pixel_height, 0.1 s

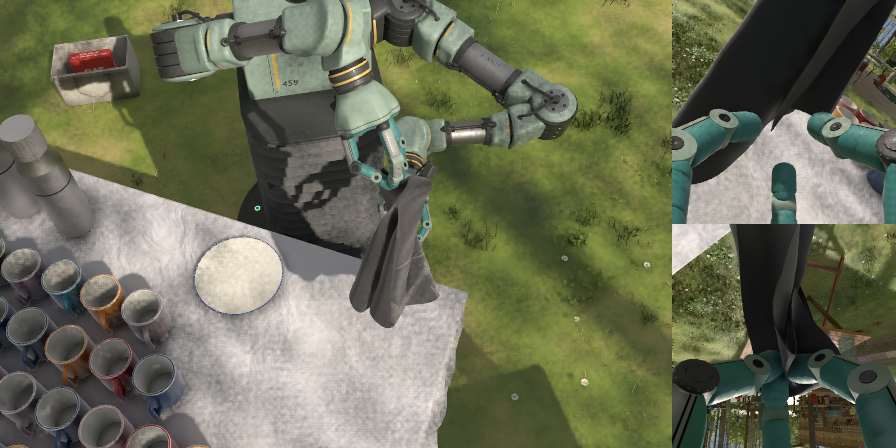R 46 805 616, 35 77 -54, 93 -32 16, 0, tips 0 -8 144, 5 7 143, -8 -3 141. L 58 1069 673, -20 10 -98, -51 -86 1, 36, tips 0 26 147, 22 -13 147, -22 -13 147. Camera 1278, -4 83 56, 100 5 0

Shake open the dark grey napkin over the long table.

R393179473500500500522t500522485i476482478m526493481 L393250208500500500501t500500500i500500500m499500501
